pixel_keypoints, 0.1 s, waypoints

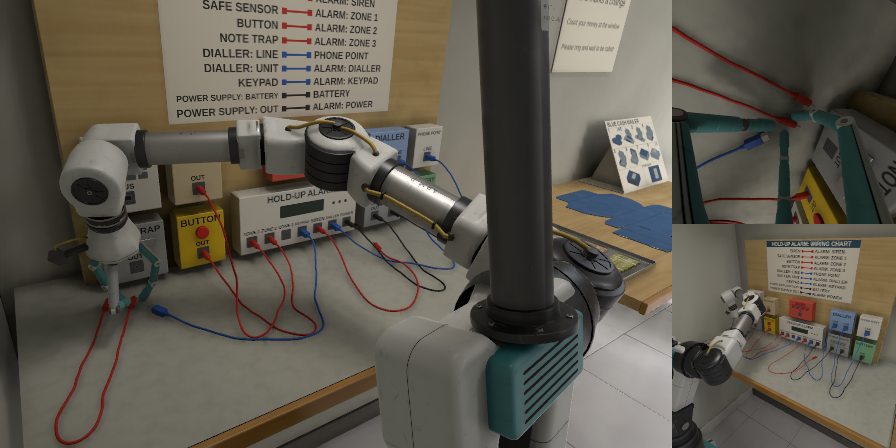R -381 145 852, -12 74 67, -19 -68 71, 26, tips 0 -19 167, 17 10 199, -17 10 199. Base. Camera 495, 5 -92 -39

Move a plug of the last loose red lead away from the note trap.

R284552502295631504297605499t500500500i500499500m501500499 B500500500
